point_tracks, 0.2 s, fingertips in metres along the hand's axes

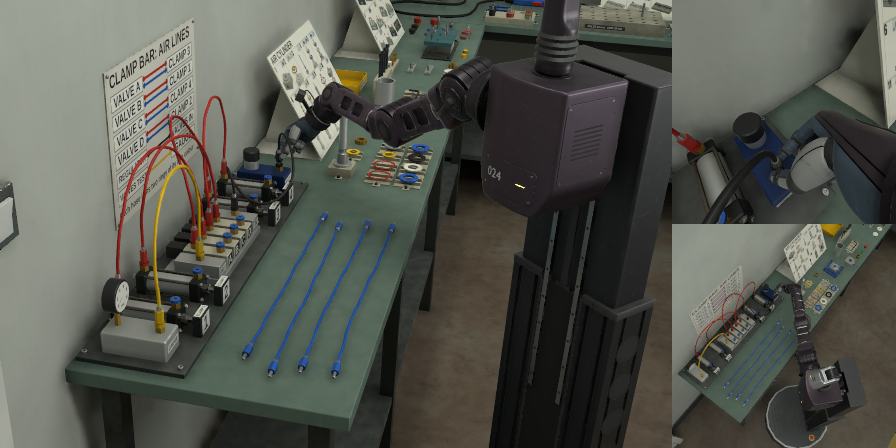R -135 -165 2185, -54 84 -8, -35 -15 92, 3, tips 9 27 104, 14 47 105, 5 38 52, -8 35 47, -17 32 45. Base. Camera 924, 3 -89 -45
0: (306.0, 112.8, 2.194)
1: (280.2, 154.5, 2.174)
2: (277.4, 153.8, 2.195)
3 thumb: (0.009, 0.027, 0.104)
4 index: (0.014, 0.047, 0.105)
5 middle: (0.005, 0.038, 0.052)
6 ring: (-0.008, 0.035, 0.047)
7 little: (-0.017, 0.032, 0.045)
base: (0.000, 0.000, 0.000)

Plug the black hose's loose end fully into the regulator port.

0: (305.9, 113.5, 2.194)
1: (280.4, 155.3, 2.173)
2: (277.2, 154.5, 2.197)
3 thumb: (0.010, 0.024, 0.104)
4 index: (0.014, 0.051, 0.105)
6 ring: (-0.008, 0.036, 0.047)
